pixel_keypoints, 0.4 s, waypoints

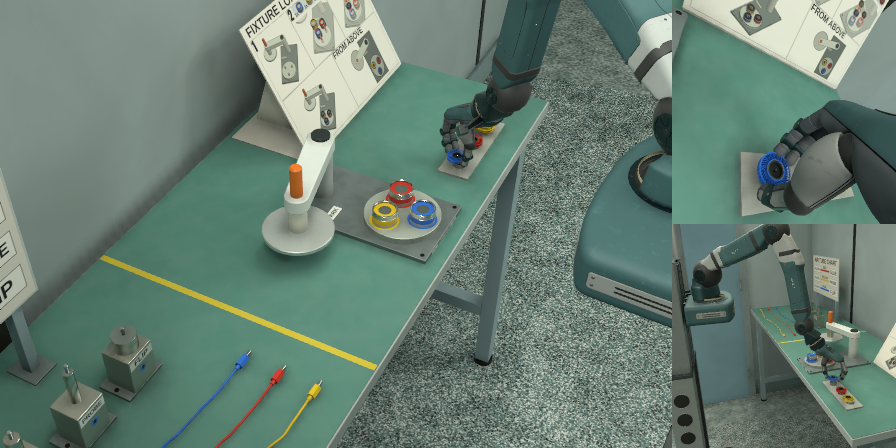R 239 -139 1819, 0 75 66, -43 -59 68, 34, tips 15 22 124, 21 71 125, 4 70 125. Base. Camera 1989, -1 -75 -66

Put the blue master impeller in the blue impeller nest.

R627297488627384492616368486t501509498i499493498m500497500 B500500500
